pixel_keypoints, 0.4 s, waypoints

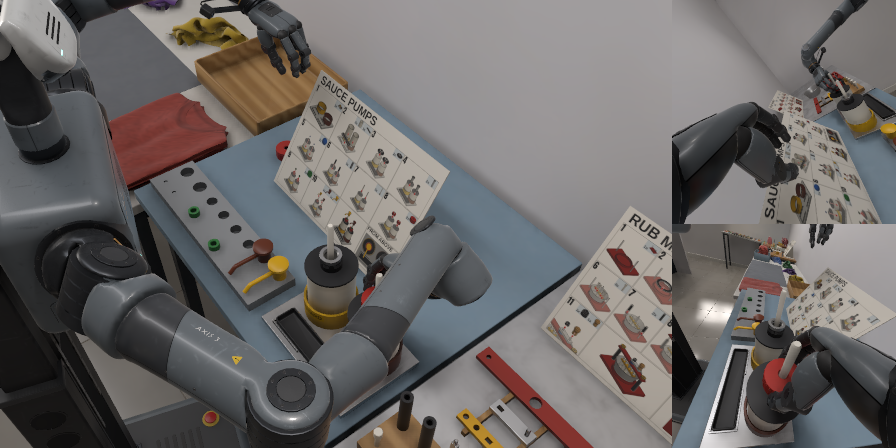R 74 133 1127, -36 69 62, -23 -71 66, 48, tips 17 14 124, 26 78 125, 6 78 125, -13 42 57. L -96 -320 1331, 29 80 52, -71 -19 68, 34, tips 16 -21 124, 26 -72 125, 6 -72 125, -13 -40 66. Base. Camera 1967, 0 -68 -74

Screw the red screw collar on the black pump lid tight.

R572552494541632504540595496t502516498i499492499m500492498r500500500 L433182500444266500462267500t500501500i500499500m500500500r500500499 B500500500
